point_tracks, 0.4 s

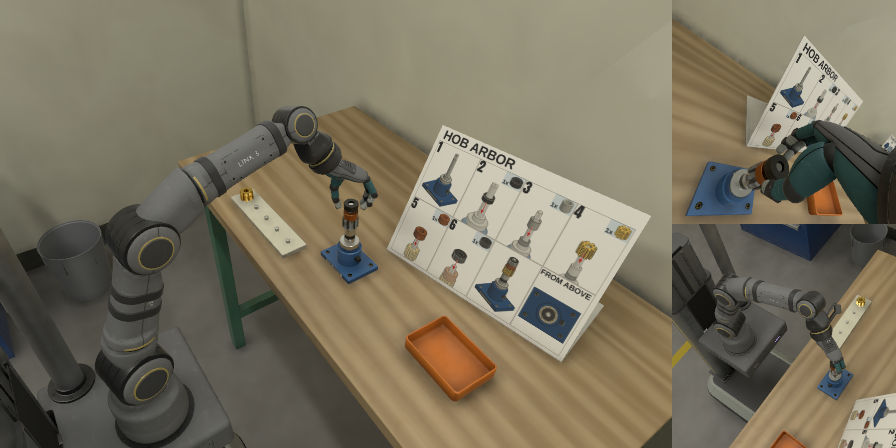R 30 -42 996, -1 76 65, 100 -4 7, 37, tips 13 14 105, 20 64 105, 6 64 105. Base. Camera 781, 1 -76 -65
0: (352.2, 151.3, 0.918)
1: (336.1, 202.8, 0.994)
2: (364.1, 201.6, 0.998)
3: (0.013, 0.014, 0.105)
4: (0.020, 0.064, 0.105)
5: (0.006, 0.064, 0.105)
base: (0.000, 0.000, 0.000)

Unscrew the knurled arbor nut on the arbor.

0: (352.5, 151.4, 0.917)
1: (336.8, 200.0, 1.001)
2: (364.2, 204.9, 0.990)
4: (0.020, 0.063, 0.105)
